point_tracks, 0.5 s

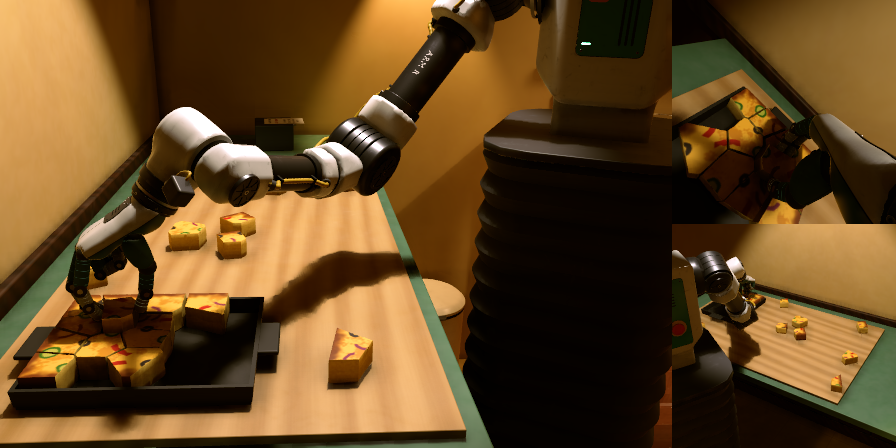R -272 101 767, -1 94 35, -97 8 -23, 35, tips 14 21 124, 23 70 125, 7 71 125, -10 43 56, -22 42 51. Base. Camera 439, 1 -93 -36
0: (104.9, 213.4, 0.725)
1: (139.5, 302.0, 0.773)
2: (93.1, 306.8, 0.761)
3: (0.014, 0.021, 0.124)
4: (0.023, 0.070, 0.125)
5: (0.007, 0.071, 0.125)
6: (-0.010, 0.043, 0.056)
7: (-0.022, 0.042, 0.051)
base: (0.000, 0.000, 0.000)

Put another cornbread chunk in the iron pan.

0: (105.5, 216.1, 0.727)
1: (133.8, 305.0, 0.773)
2: (100.1, 308.5, 0.764)
3: (0.015, 0.029, 0.122)
4: (0.023, 0.067, 0.125)
5: (0.006, 0.066, 0.123)
6: (-0.010, 0.044, 0.056)
7: (-0.021, 0.041, 0.051)
